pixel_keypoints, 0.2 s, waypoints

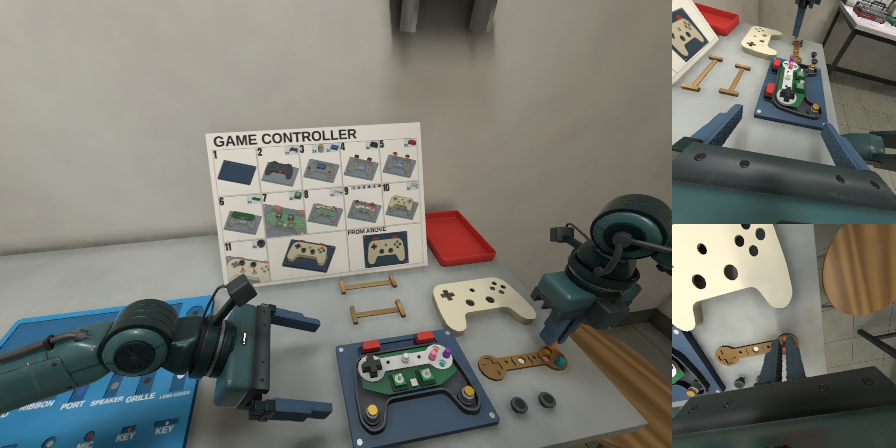R 339 172 463, 0 82 58, 99 -10 14, 7. L -29 188 404, 85 33 41, 16 57 -80, 110. Base. Head 0 36. Camera 450, 0 -81 -58

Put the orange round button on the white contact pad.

R751565472706652477719649476 B500500500
